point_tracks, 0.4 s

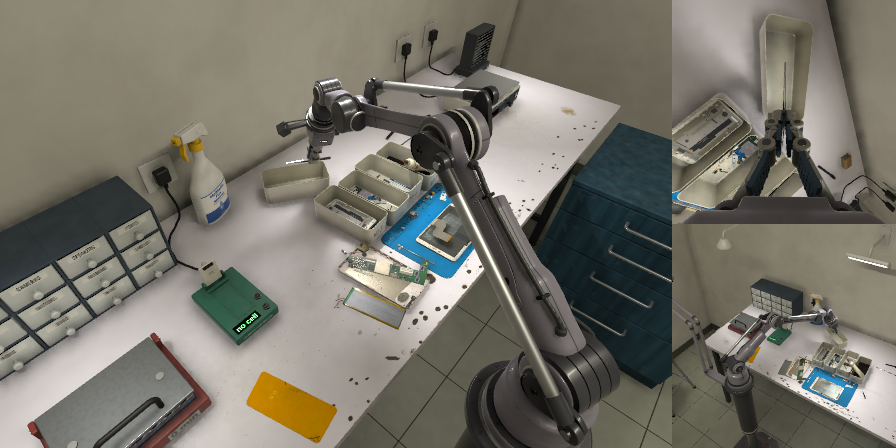R -60 -173 1048, -18 41 89, -25 -90 36, 2. Camera 757, -1 -71 -71
0: (318.6, 126.2, 0.941)
1: (312.7, 159.0, 1.044)
2: (310.7, 151.7, 1.052)

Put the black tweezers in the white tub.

0: (314.3, 133.5, 0.966)
1: (308.6, 163.9, 1.070)
2: (306.9, 157.4, 1.077)
